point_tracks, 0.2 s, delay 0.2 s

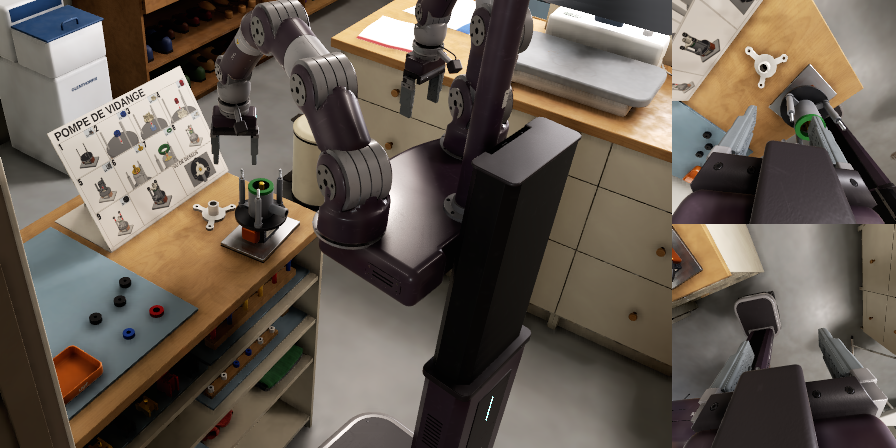R 194 -280 1743, -6 78 62, 67 -43 61, 94. L -231 -153 1719, -7 77 63, 100 1 10, 75. Base. Camera 1159, 6 -78 -62
0: (425.7, 54.8, 1.669)
1: (403.6, 110.7, 1.708)
2: (433.3, 94.6, 1.778)
10: (233.4, 110.7, 1.644)
11: (255.1, 156.5, 1.724)
12: (213.3, 155.9, 1.714)
base: (0.000, 0.000, 0.000)

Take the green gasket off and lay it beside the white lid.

0: (425.9, 54.8, 1.669)
1: (403.8, 110.7, 1.709)
2: (433.4, 94.5, 1.778)
10: (256.5, 118.8, 1.623)
11: (277.8, 165.0, 1.702)
12: (235.6, 164.7, 1.693)
